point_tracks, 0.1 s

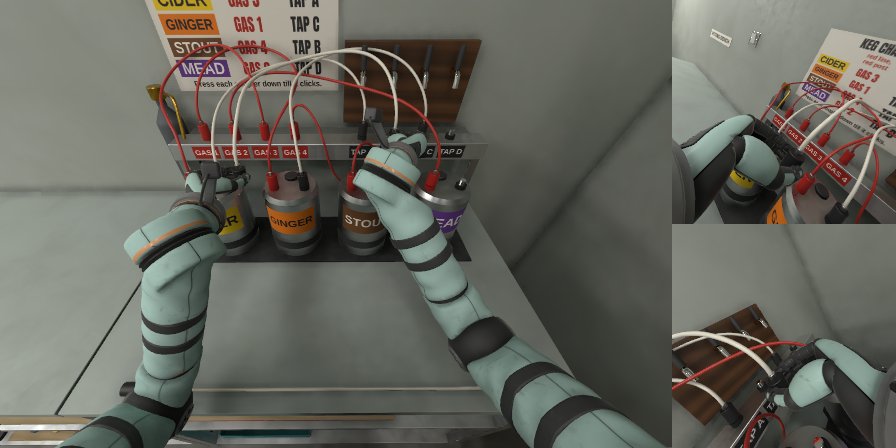R 119 -177 502, -25 -49 84, 97 -18 18, 17, tips 14 24 105, 18 53 105, 4 55 105. L -174 -85 433, 45 -40 80, 89 32 -33, 18, tips 13 -22 104, 18 -52 106, 4 -53 105. Base. Head 0 32. Camera 538, 0 -72 -70
0: (426.4, 150.1, 0.402)
1: (385.1, 136.6, 0.499)
2: (401.9, 134.6, 0.506)
3: (0.014, 0.024, 0.105)
4: (0.018, 0.053, 0.105)
5: (0.004, 0.055, 0.105)
10: (167.8, 195.5, 0.337)
11: (243.9, 177.1, 0.427)
12: (227.5, 171.5, 0.439)
13: (0.013, -0.022, 0.104)
14: (0.018, -0.052, 0.106)
15: (0.004, -0.053, 0.105)
base: (0.000, 0.000, 0.000)
head: (-0.001, 0.557)

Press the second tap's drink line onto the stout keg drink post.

0: (423.3, 143.8, 0.419)
1: (387.0, 131.5, 0.517)
2: (396.7, 130.4, 0.521)
3: (0.015, 0.040, 0.100)
4: (0.018, 0.043, 0.102)
5: (0.004, 0.050, 0.103)
10: (173.8, 196.4, 0.339)
11: (244.9, 176.7, 0.431)
12: (235.2, 173.4, 0.439)
13: (0.014, -0.033, 0.101)
14: (0.018, -0.044, 0.103)
15: (0.004, -0.051, 0.105)
head: (-0.002, 0.558)
